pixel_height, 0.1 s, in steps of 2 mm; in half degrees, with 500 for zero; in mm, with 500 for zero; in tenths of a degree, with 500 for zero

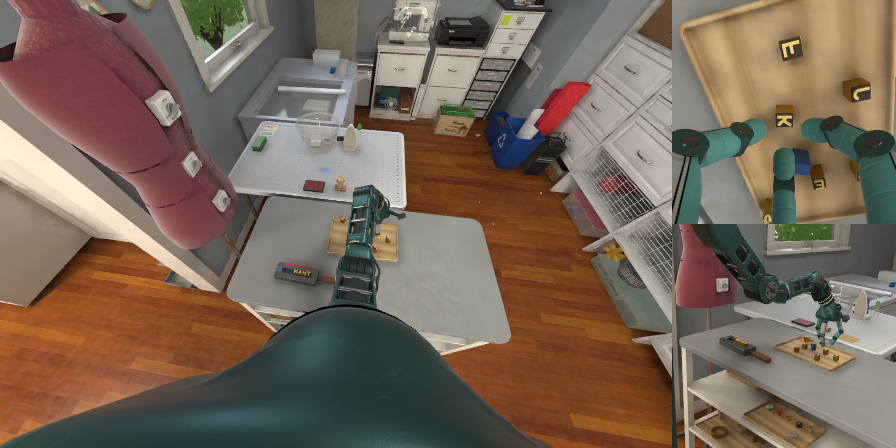R 146 743 509, 0 100 0, -79 0 -62, 27, tips 0 -26 152, 22 13 153, -12 7 153. Base. Camera 1540, 0 82 58, 100 0 0

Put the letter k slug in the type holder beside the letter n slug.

R371228394501501500499t500499500i500500500m500500500 B500500500
